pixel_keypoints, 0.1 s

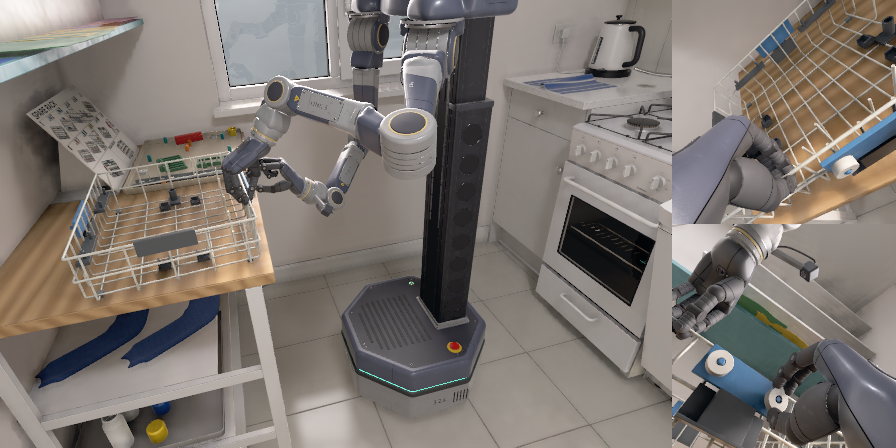R -215 -114 1066, -95 21 -24, -6 -86 -50, 20, tips 15 29 124, 24 65 125, 6 65 125, -10 42 57, -21 41 51. L -203 -65 931, 6 86 50, 95 -20 23, 0, tips 15 -40 123, 19 -51 125, 3 -50 125, -13 -52 122, -27 -49 109. Base. Camera 1328, -6 -86 -50

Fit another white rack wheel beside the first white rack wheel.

R461421500418439497416426503t501512497i499495499m500494498r500500500l500501499 L400377497414452497406455497t501480492i501517492m501506497r501504499l500500500 B500500500
